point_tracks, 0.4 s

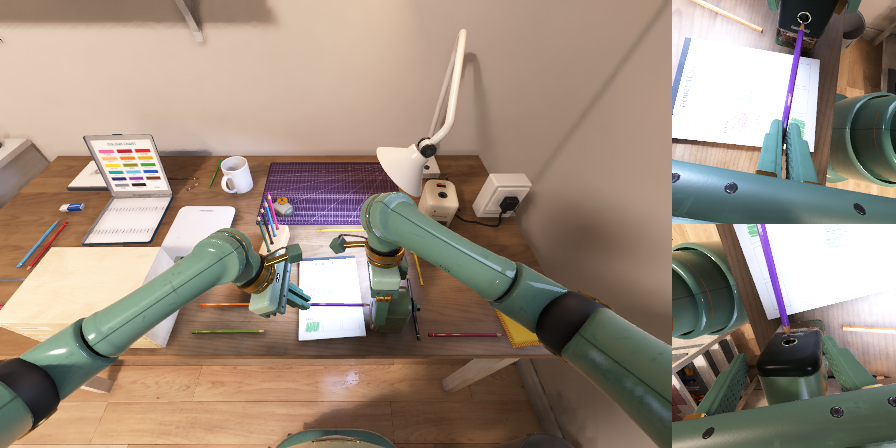R 85 159 562, -1 82 57, 1 -57 82, 78. L -68 164 572, 54 54 64, -1 77 -64, 6. Base. Head 0 50. Camera 625, 0 -64 -77
0: (382.1, 256.1, 0.494)
1: (378.8, 320.1, 0.522)
2: (373.6, 282.0, 0.602)
10: (261.8, 277.1, 0.495)
11: (302.1, 306.9, 0.564)
12: (303.2, 295.1, 0.580)
base: (0.000, 0.000, 0.000)
head: (0.001, 0.873)

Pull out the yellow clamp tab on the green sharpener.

0: (382.1, 256.2, 0.494)
1: (378.6, 318.9, 0.525)
2: (373.7, 283.0, 0.600)
10: (261.9, 277.0, 0.496)
11: (302.3, 305.4, 0.566)
12: (303.1, 296.4, 0.579)
